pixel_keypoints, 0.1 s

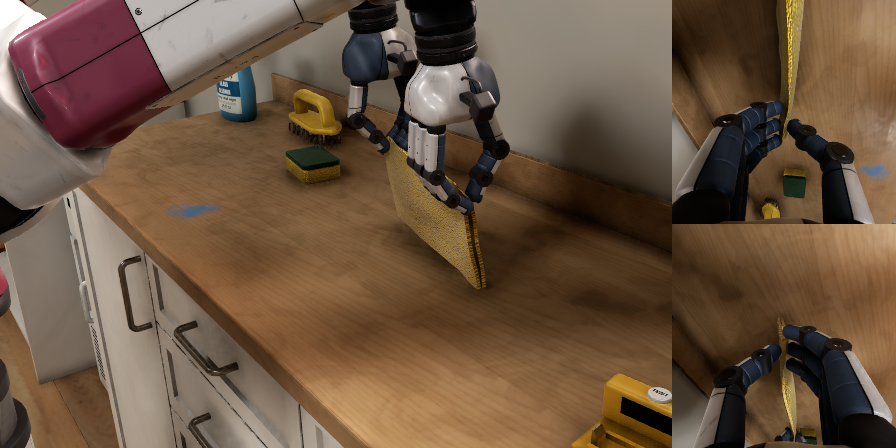R 136 -36 852, 17 89 42, -94 27 -20, 4, tips 0 -12 145, 23 8 146, 0 10 147, -23 8 146. L 72 -112 1042, 17 89 42, -94 27 -20, 5, tips 0 12 145, 23 -9 146, 0 -10 147, -23 -8 146. Camera 439, -6 -92 -39

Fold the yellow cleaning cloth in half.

R581322499609474499593483501t500501499i500500500m500498499 L515264499527399501541391500t500499500i500500500m500502500r500500500
